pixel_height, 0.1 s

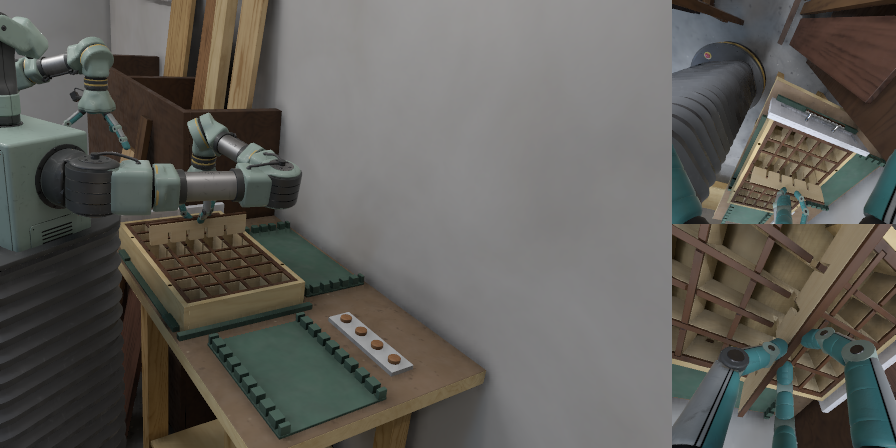R -295 574 1409, -6 99 11, -56 -13 82, 21, tips 0 -4 146, 22 14 147, -22 14 148. L -615 451 1578, 1 100 0, 0 0 100, 142, tips 0 109 127, 95 -55 129, -95 -55 129. Base. Camera 715, 4 37 93, 99 -11 0

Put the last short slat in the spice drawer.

R198219136499499499497t500515491i499487497m502486497 L098142265t500500500i501499499m499499499 B500500500
